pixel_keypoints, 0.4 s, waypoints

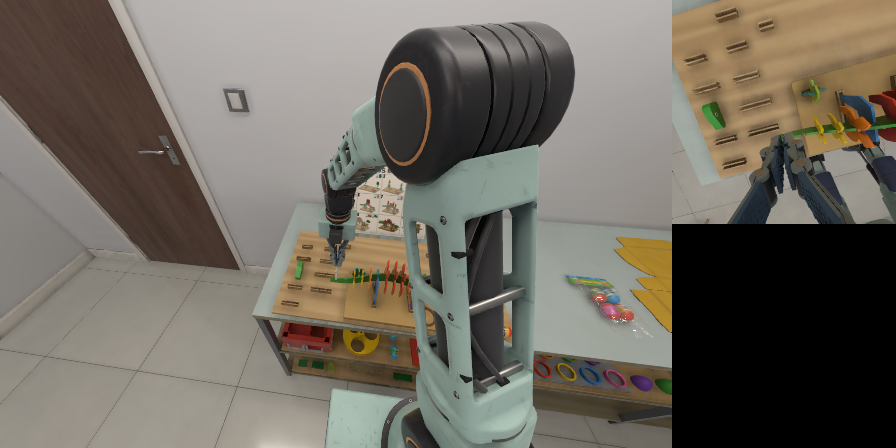R 5 110 692, 0 73 68, 99 10 -10, 3. Base. Camera 735, 0 -73 -68

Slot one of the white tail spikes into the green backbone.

R501514506498554505503554507 B500500500
